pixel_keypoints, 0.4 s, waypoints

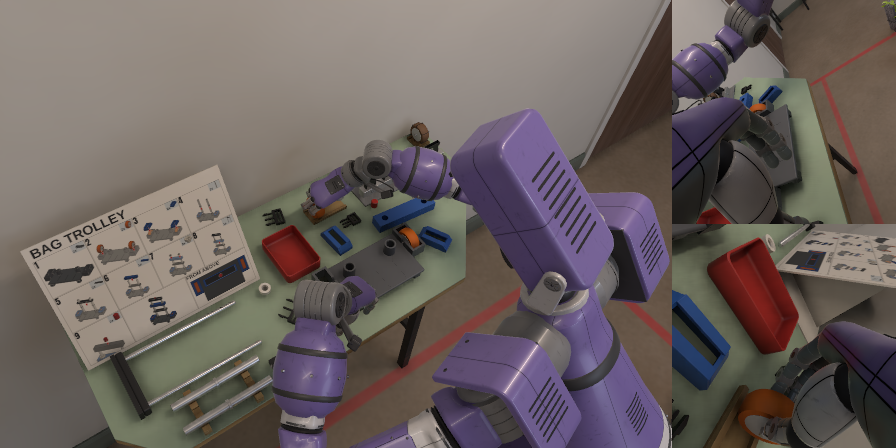R -45 -50 1517, -31 20 93, -82 43 -37, 18, tips 15 31 124, 24 64 125, 6 64 125, -10 40 60. L 31 185 1178, -12 56 82, -66 57 -48, 56, tips 15 -11 124, 24 -82 125, 6 -83 125, -10 -40 66. Base. Camera 1223, 3 -61 -79

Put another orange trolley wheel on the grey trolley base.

R497447483485463483478469486t503528488i498485494m499485493r500501497 L524595500501659499528619501i500500500m500500500r500500500 B500499500
